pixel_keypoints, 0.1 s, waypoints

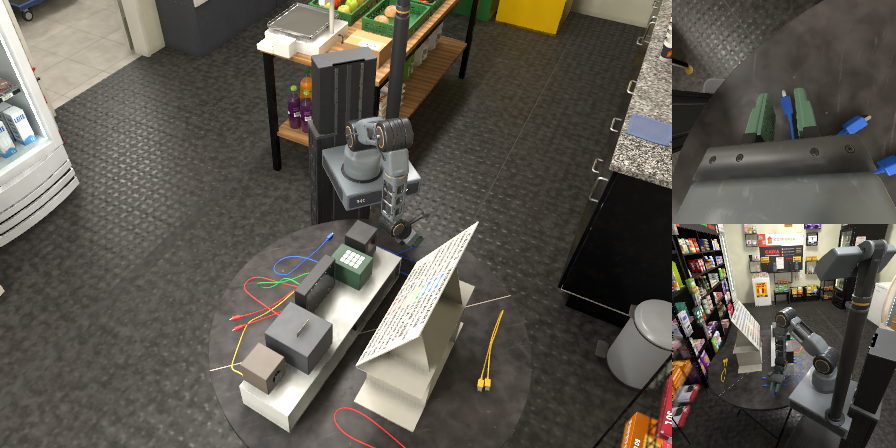R 294 50 2029, 56 27 79, 54 61 -59, 27. Base. Camera 1535, 1 -70 -72

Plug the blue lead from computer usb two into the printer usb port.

R563512507575519505581528509 B500500500
